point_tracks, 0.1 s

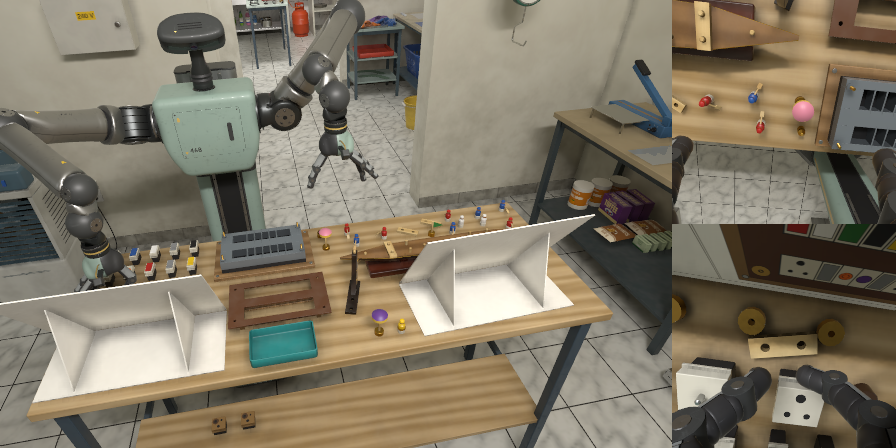R -577 186 1120, 3 81 58, -91 26 -31, 17, tips 0 -18 145, 23 102 129, 0 17 147, -23 102 129. L 4 -123 1177, 3 81 58, -98 14 -15, 126, tips 0 76 145, 23 -102 129, 0 -74 147, -23 -102 129. Base. Camera 850, -3 -81 -58
0: (100.8, 258.5, 1.050)
1: (124.3, 291.0, 1.126)
2: (109.2, 295.3, 1.114)
3: (0.000, -0.018, 0.145)
4: (0.023, 0.102, 0.129)
5: (0.000, 0.017, 0.147)
6: (-0.023, 0.102, 0.129)
10: (335.0, 138.6, 1.108)
11: (310.5, 182.1, 1.167)
12: (361.9, 175.3, 1.188)
13: (0.000, 0.076, 0.145)
14: (0.023, -0.102, 0.129)
15: (0.000, -0.074, 0.147)
16: (-0.023, -0.102, 0.129)
base: (0.000, 0.000, 0.000)

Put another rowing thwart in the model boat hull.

0: (102.7, 262.7, 1.056)
1: (126.0, 294.7, 1.132)
2: (110.9, 299.1, 1.121)
3: (0.000, -0.019, 0.145)
5: (0.000, 0.016, 0.147)
10: (335.1, 138.6, 1.108)
11: (310.6, 182.1, 1.167)
12: (362.0, 175.3, 1.188)
14: (0.023, -0.103, 0.129)
16: (-0.023, -0.103, 0.129)
